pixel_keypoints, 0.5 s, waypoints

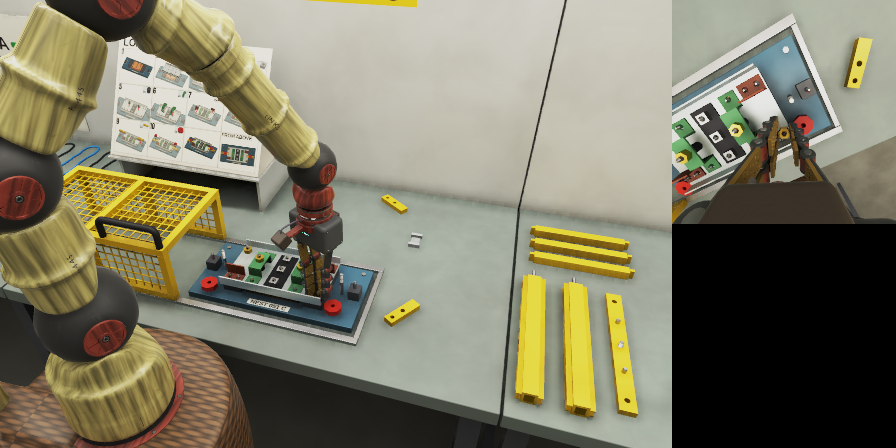R -32 125 1043, 3 80 60, 73 39 -56, 17. Camera 1603, -2 -80 -60

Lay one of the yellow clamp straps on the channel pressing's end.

R480517495475582497491597494
